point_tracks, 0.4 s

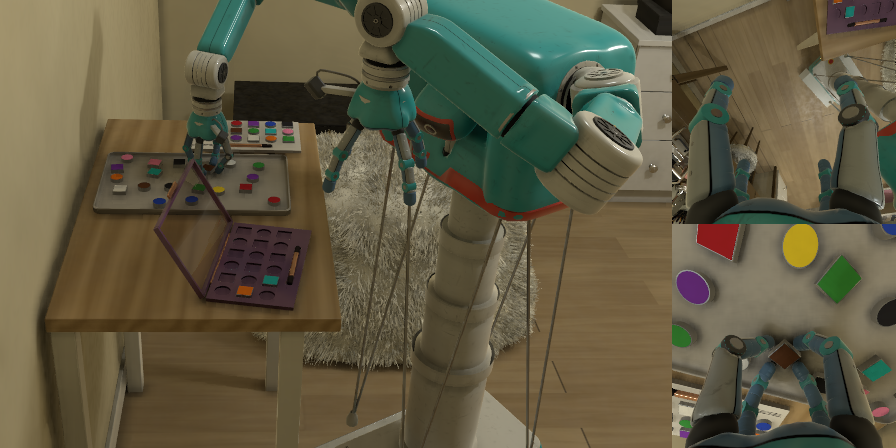R -267 -121 1891, -6 85 52, -95 -21 24, 33, tips 0 -23 123, 23 0 123, 0 23 123, -23 0 123. L 53 -68 1182, -6 85 52, -54 -47 70, 126, tips 0 73 123, 73 0 123, 0 -73 123, -73 0 123. Base. Camera 911, 6 -85 -52
0: (206.1, 112.5, 1.829)
1: (218.4, 167.7, 1.884)
2: (195.5, 162.7, 1.897)
3: (0.000, -0.023, 0.123)
4: (0.023, 0.000, 0.123)
5: (0.000, 0.023, 0.123)
6: (-0.023, 0.000, 0.123)
10: (383.5, 85.5, 1.120)
11: (344.8, 148.3, 1.233)
12: (408.8, 196.0, 1.131)
13: (0.000, 0.073, 0.123)
14: (0.073, 0.000, 0.123)
15: (0.000, -0.073, 0.123)
16: (-0.073, 0.000, 0.123)
base: (0.000, 0.000, 0.000)

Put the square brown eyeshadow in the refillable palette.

0: (206.1, 113.0, 1.829)
1: (216.0, 167.7, 1.886)
2: (197.9, 163.7, 1.896)
3: (0.000, -0.017, 0.123)
4: (0.017, 0.000, 0.123)
5: (0.000, 0.017, 0.123)
6: (-0.017, 0.000, 0.123)
10: (383.2, 85.5, 1.120)
11: (344.5, 148.4, 1.233)
12: (408.5, 196.1, 1.131)
